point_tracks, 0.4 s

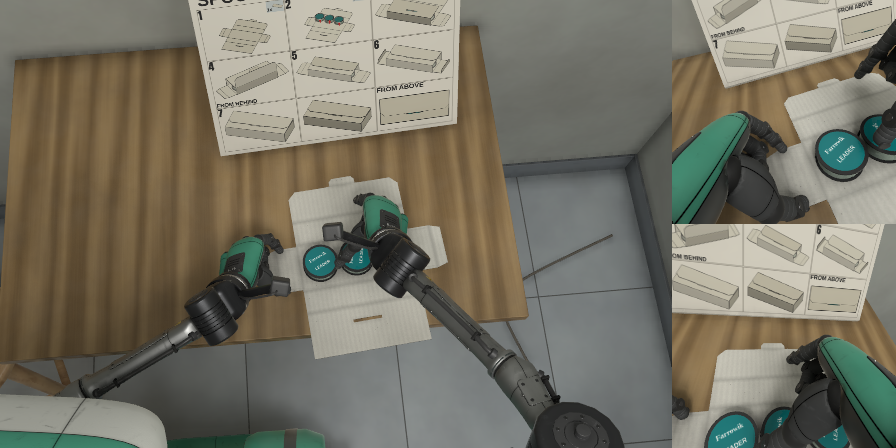R 23 8 1257, -41 24 88, 27 -89 37, 70, tips 15 -12 123, 15 102 125, 6 44 74, -10 40 66, -21 39 59. L -92 72 1280, 45 23 86, 18 92 -34, 37, tips 17 -10 125, 16 -80 126, 6 -45 63, -10 -42 56, -22 -42 51. Base. Camera 1241, 0 -35 -94
0: (384.2, 208.9, 1.152)
1: (341.8, 253.2, 1.241)
2: (356.4, 203.6, 1.274)
3: (0.015, -0.012, 0.123)
4: (0.015, 0.102, 0.125)
5: (0.006, 0.044, 0.074)
6: (-0.010, 0.040, 0.066)
7: (-0.021, 0.039, 0.059)
10: (238.7, 252.4, 1.176)
11: (281.9, 283.3, 1.271)
12: (276.4, 250.5, 1.290)
13: (0.017, -0.010, 0.125)
14: (0.016, -0.080, 0.126)
15: (0.006, -0.045, 0.063)
16: (-0.010, -0.042, 0.056)
17: (-0.022, -0.042, 0.051)
base: (0.000, 0.000, 0.000)

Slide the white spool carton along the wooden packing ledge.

0: (346.6, 195.5, 1.155)
1: (311.1, 242.9, 1.242)
2: (320.9, 199.5, 1.275)
3: (0.015, -0.002, 0.124)
4: (0.015, 0.097, 0.125)
10: (217.0, 253.1, 1.173)
11: (261.2, 280.0, 1.269)
12: (257.6, 255.7, 1.283)
13: (0.017, -0.037, 0.120)
14: (0.018, -0.053, 0.120)
16: (-0.011, -0.044, 0.055)
17: (-0.021, -0.041, 0.051)
